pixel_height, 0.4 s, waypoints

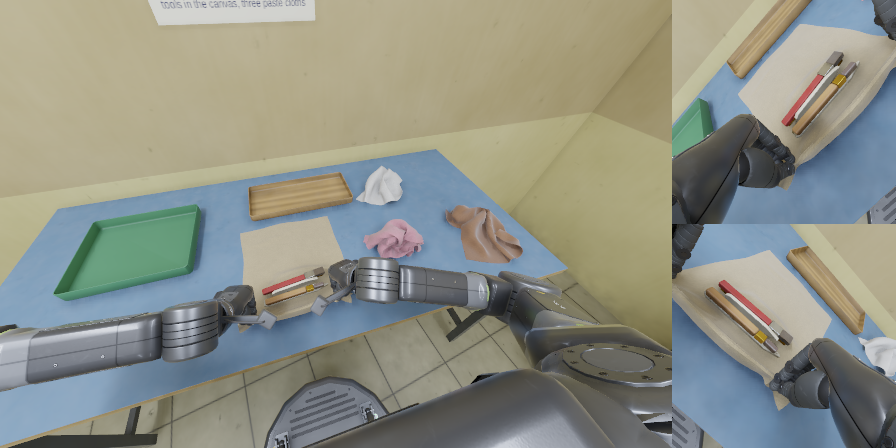R 19 551 257, 4 100 -8, -46 9 88, 0, tips 15 50 123, 25 45 124, 4 54 127, -12 47 122, -28 48 109. L -199 555 200, 0 100 -9, 7 -9 -99, 0, tips 14 -40 125, 21 -51 126, 2 -49 126, -12 -47 122, -28 -49 109. Base. Camera 600, 1 74 67, 100 -1 0

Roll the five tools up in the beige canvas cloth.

R340291053497500500500t503520490i494490495m500489495r500501500l500501500 L248316050496500498500t503472488i499518493m502508496r500499500l500499500 B501500500
